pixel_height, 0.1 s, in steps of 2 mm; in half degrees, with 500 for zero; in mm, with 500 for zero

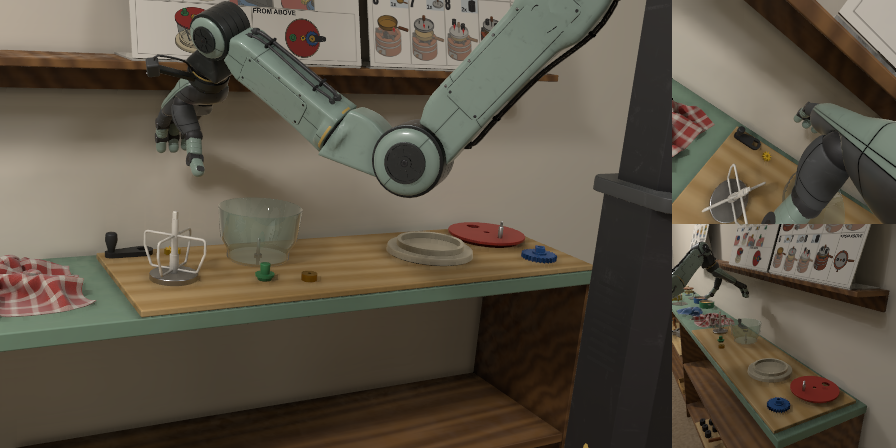R -235 291 1397, 0 100 0, -43 0 90, 115, tips 19 -43 126, 27 154 128, 5 155 127, -16 155 124. Camera 1303, 2 25 97, 100 -7 0

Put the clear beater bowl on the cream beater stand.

R193169503500508500500t500504503i500498501m500498501r500499501
